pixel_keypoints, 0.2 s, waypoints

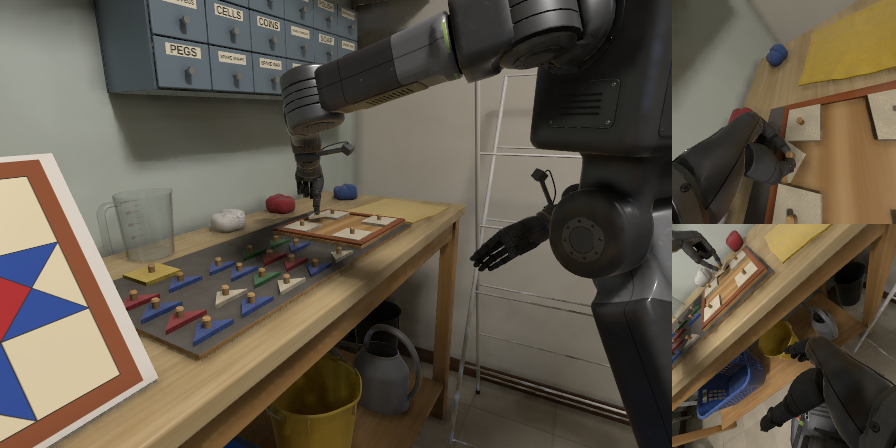R 358 74 913, -71 58 -40, -36 20 91, 96, tips 15 -12 123, 21 106 124, 4 106 125, -13 107 122, -28 104 102. L -54 -45 1113, 1 96 26, 0 26 -96, 1, tips 16 -34 124, 16 -57 126, 6 -44 68, -10 -41 61, -22 -40 55. Base. Camera 305, -1 -97 -26

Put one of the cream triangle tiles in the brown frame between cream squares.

R682501500 L478411499478477503479475496t500495499i501504499m500500500r500501500l500500500 B500500500
